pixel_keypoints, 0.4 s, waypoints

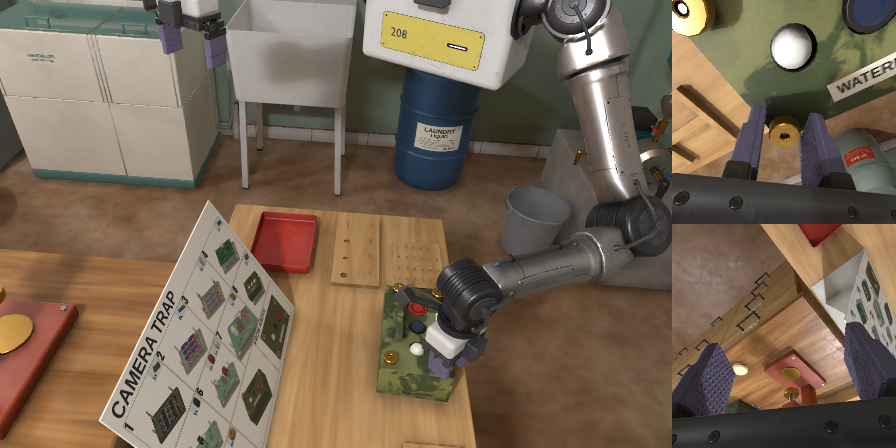R -246 -299 880, -4 78 63, 84 37 -40, 94. L 187 232 855, -5 77 63, 75 -39 53, 31. Base. Camera 803, 4 -78 -63

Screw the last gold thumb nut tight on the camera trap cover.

R348137500 L624635501613693500606716502 B500500500
